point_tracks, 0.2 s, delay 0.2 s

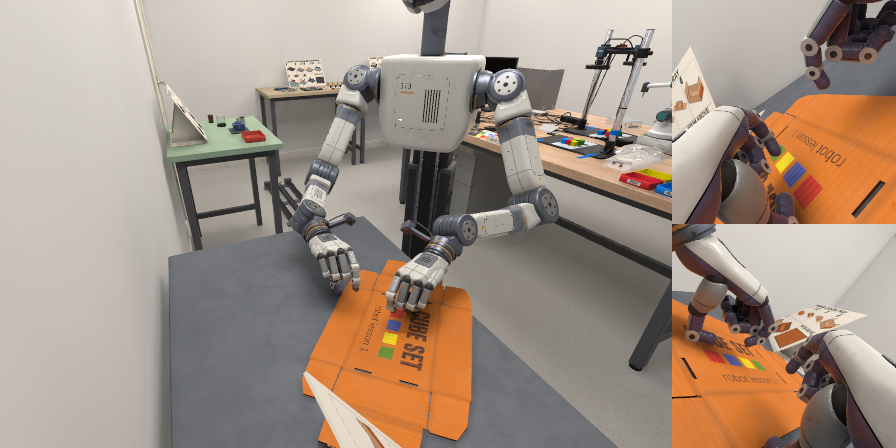R 28 139 761, 26 95 -19, 32 -27 -91, 43, tips 7 7 119, 15 86 119, 6 44 74, -10 40 66, -22 39 60. L 125 180 718, -31 95 7, 60 13 79, 22, tips 11 -21 106, 17 -72 108, 6 -44 75, -10 -40 66, -22 -39 60. Camera 1367, -1 -88 -47
0: (333.5, 234.6, 0.783)
1: (343.0, 289.9, 0.789)
2: (353.3, 286.9, 0.732)
3: (0.007, 0.007, 0.119)
4: (0.015, 0.086, 0.119)
5: (0.006, 0.044, 0.074)
6: (-0.010, 0.040, 0.066)
7: (-0.022, 0.039, 0.060)
10: (416.6, 256.7, 0.709)
11: (401.9, 312.4, 0.734)
12: (392.2, 313.8, 0.701)
13: (0.011, -0.021, 0.106)
14: (0.017, -0.072, 0.108)
15: (0.006, -0.044, 0.075)
16: (-0.010, -0.040, 0.066)
17: (-0.022, -0.039, 0.060)

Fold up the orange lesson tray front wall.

0: (340.2, 232.3, 0.774)
1: (353.2, 287.6, 0.771)
2: (361.1, 284.7, 0.729)
3: (0.033, 0.018, 0.114)
5: (0.007, 0.044, 0.075)
6: (-0.010, 0.039, 0.066)
7: (-0.020, 0.039, 0.060)
10: (414.7, 266.8, 0.722)
11: (399.2, 320.9, 0.749)
12: (389.0, 322.6, 0.711)
13: (0.028, -0.015, 0.107)
14: (0.016, -0.072, 0.108)
15: (0.006, -0.043, 0.075)
16: (-0.010, -0.041, 0.065)
17: (-0.021, -0.039, 0.060)
